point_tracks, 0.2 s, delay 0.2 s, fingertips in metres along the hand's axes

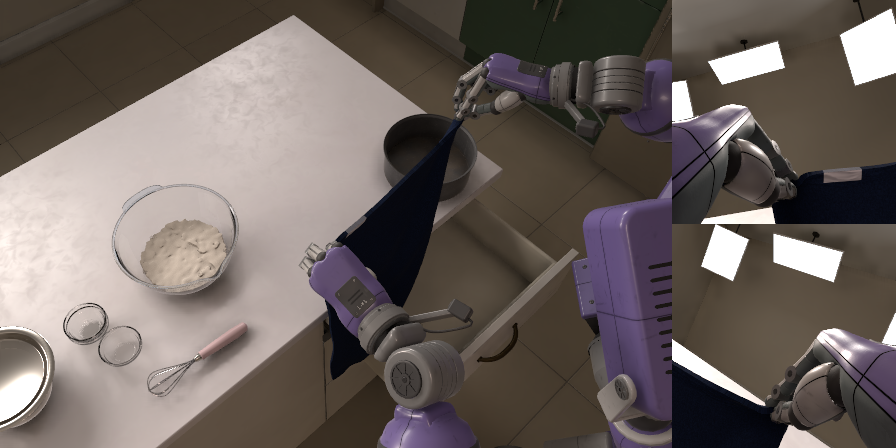R 198 -177 989, -59 39 71, -71 -66 -23, 0, tips 14 40 125, 26 46 124, 5 52 126, -10 43 55. L -7 40 857, -26 -23 94, 64 69 34, 0, tips 13 -40 125, 20 -50 125, 3 -49 126, -12 -47 122. Camera 2047, 0 -57 -82
0: (523.7, 66.1, 0.904)
1: (466.2, 114.0, 0.991)
2: (457.6, 105.0, 0.986)
3 thumb: (0.014, 0.040, 0.125)
4 index: (0.026, 0.046, 0.124)
5 middle: (0.005, 0.052, 0.126)
6 ring: (-0.010, 0.043, 0.055)
10: (355.4, 280.9, 0.744)
11: (334.6, 257.9, 0.860)
12: (325.1, 247.9, 0.853)
13 thumb: (0.013, -0.040, 0.125)
14 index: (0.020, -0.050, 0.125)
15 middle: (0.003, -0.049, 0.126)
16 ring: (-0.012, -0.047, 0.122)

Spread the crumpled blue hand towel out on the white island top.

0: (503.2, 89.9, 0.956)
1: (459.9, 137.1, 1.051)
2: (450.9, 129.2, 1.049)
3 thumb: (0.018, 0.069, 0.112)
4 index: (0.019, 0.035, 0.119)
5 middle: (0.005, 0.036, 0.118)
6 ring: (-0.010, 0.043, 0.056)
10: (350.4, 305.4, 0.821)
11: (335.0, 281.2, 0.938)
12: (326.3, 271.8, 0.931)
13 thumb: (0.018, -0.068, 0.112)
14 index: (0.019, -0.033, 0.118)
15 middle: (0.005, -0.041, 0.121)
16 ring: (-0.012, -0.048, 0.122)
